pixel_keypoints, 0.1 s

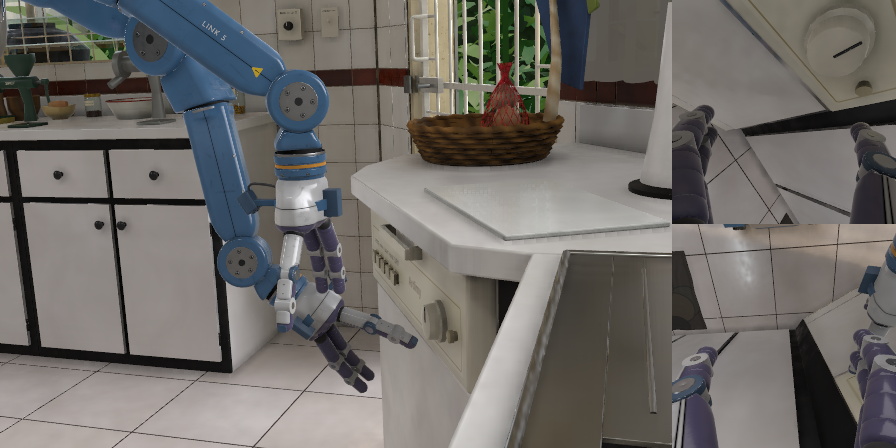R -32 89 986, 6 98 20, 33 -21 92, 126, tips 0 -75 146, 12 74 147, -12 74 147. L 64 188 1147, 81 59 1, 37 -49 -79, 126, tips 0 75 146, 12 -74 147, -12 -74 147. Camera 1151, -5 -98 -21

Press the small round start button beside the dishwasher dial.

R466462500449638500493585500t500500500i500500500m500500500 L476625500568671500525728500t500500500
